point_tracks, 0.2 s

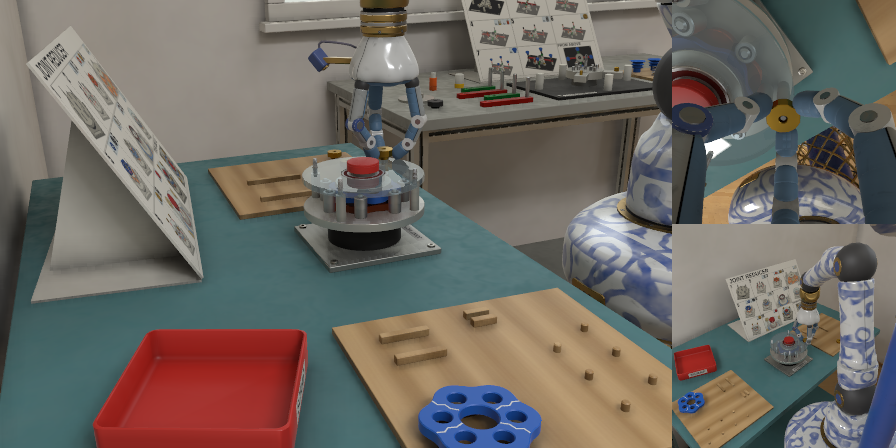R 64 -103 963, 2 93 36, 76 -25 60, 20, tips 0 -18 146, 16 7 146, -15 11 146. Base. Camera 361, -3 -93 -36
0: (382.5, 56.4, 0.920)
1: (371.5, 149.6, 0.951)
2: (392.9, 144.1, 0.975)
3: (0.000, -0.018, 0.146)
4: (0.016, 0.007, 0.146)
5: (-0.015, 0.011, 0.146)
base: (0.000, 0.000, 0.000)

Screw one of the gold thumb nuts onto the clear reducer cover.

0: (382.4, 56.0, 0.919)
1: (375.3, 148.3, 0.955)
2: (389.1, 144.7, 0.970)
3: (0.000, -0.015, 0.145)
4: (0.012, 0.006, 0.145)
5: (-0.012, 0.007, 0.145)
